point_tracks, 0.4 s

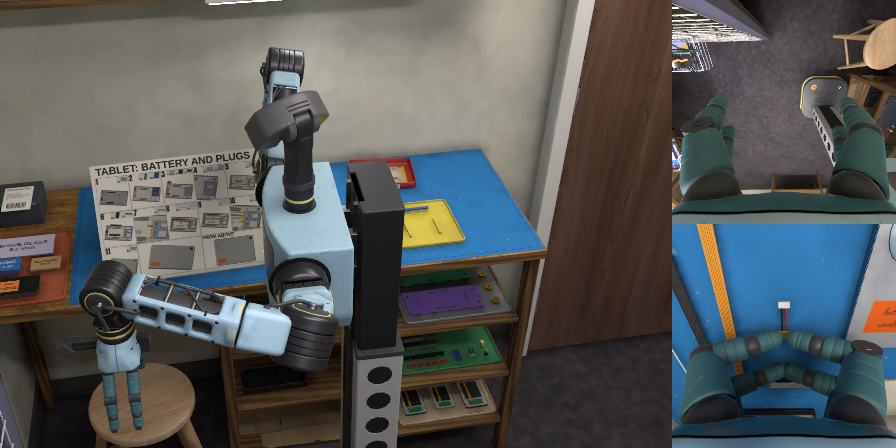R -182 -53 2427, -1 81 58, 18 58 -80, 2, tips 19 -9 109, 19 9 109, -19 5 107, -19 -6 107. L -342 276 1384, -1 81 59, -16 -58 80, 112, tips 19 66 131, 19 -66 131, -19 -66 131, -19 66 131. Base. Camera 2227, 1 -81 -59
0: (270.6, 169.3, 2.357)
1: (271.5, 202.6, 2.436)
2: (272.4, 206.8, 2.418)
3: (0.019, -0.009, 0.109)
4: (0.019, 0.009, 0.109)
5: (-0.019, 0.005, 0.107)
6: (-0.019, -0.006, 0.107)
10: (116.0, 337.7, 1.313)
11: (128.3, 362.4, 1.436)
12: (125.1, 421.8, 1.331)
13: (0.019, 0.066, 0.131)
14: (0.019, -0.066, 0.131)
15: (-0.019, -0.066, 0.131)
16: (-0.019, 0.066, 0.131)
base: (0.000, 0.000, 0.000)

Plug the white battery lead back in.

0: (270.5, 168.0, 2.355)
1: (271.5, 201.5, 2.432)
2: (272.3, 205.4, 2.416)
3: (0.019, -0.002, 0.104)
4: (0.019, 0.000, 0.102)
5: (-0.019, -0.001, 0.102)
6: (-0.019, 0.001, 0.103)
10: (115.8, 337.4, 1.314)
11: (128.1, 362.2, 1.437)
12: (124.9, 421.5, 1.332)
